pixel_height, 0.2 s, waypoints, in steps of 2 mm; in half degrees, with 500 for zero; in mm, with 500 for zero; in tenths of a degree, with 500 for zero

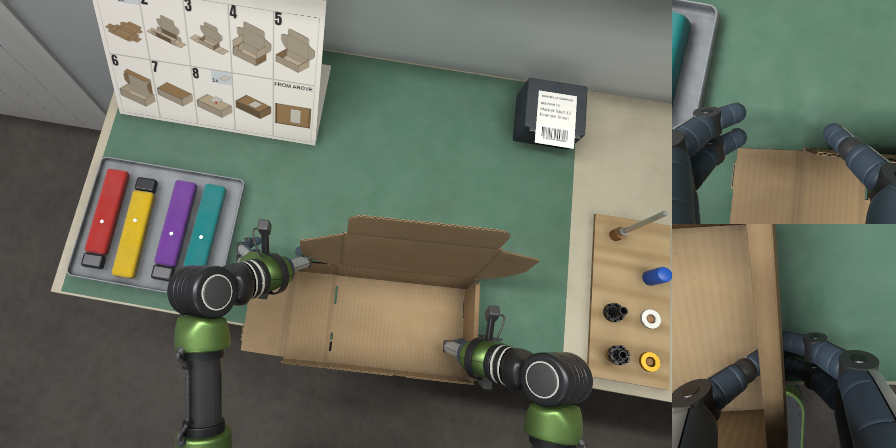R 256 971 28, 5 98 21, 100 -3 -7, 3, tips 0 -16 144, 12 5 145, -12 4 145. L -101 919 194, 5 88 48, 99 0 -10, 63, tips 0 41 146, 12 -39 146, -12 -38 147. Base. Camera 1760, 1 97 26, 100 -1 0

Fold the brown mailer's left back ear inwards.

R470344395500500500497t500520491i500481489m500486493 L271242415497502504498t500498499i500500500m500500500 B500500500
